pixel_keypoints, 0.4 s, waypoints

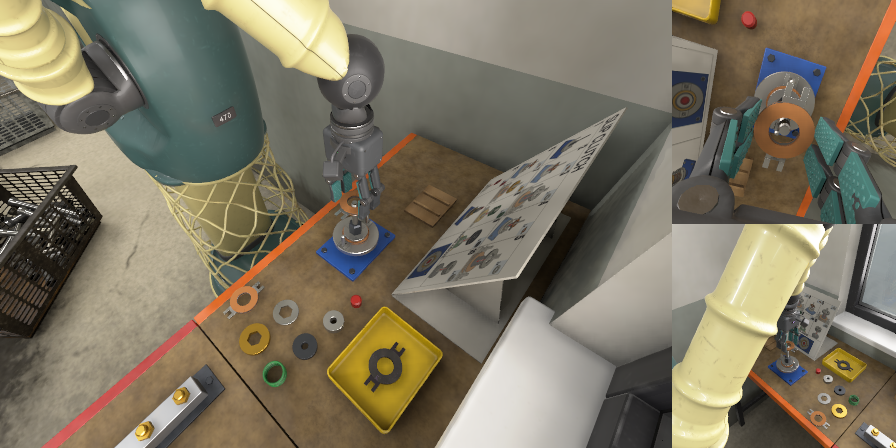R 35 -51 576, 7 61 79, -73 -50 46, 55. Base. Camera 588, -7 -61 -79

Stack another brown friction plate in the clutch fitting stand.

R516406556532489550505463543 B501500500
